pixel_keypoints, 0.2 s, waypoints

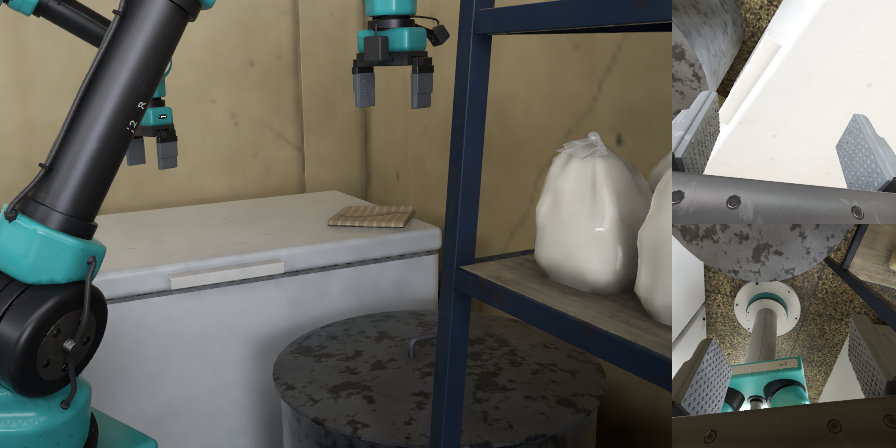R 85 -189 1119, 3 98 22, 75 12 -65, 94. L -361 -124 1445, 3 98 22, -75 -12 65, 94. Camera 1261, -3 -98 -22

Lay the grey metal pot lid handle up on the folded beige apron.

R555154489 L311312500
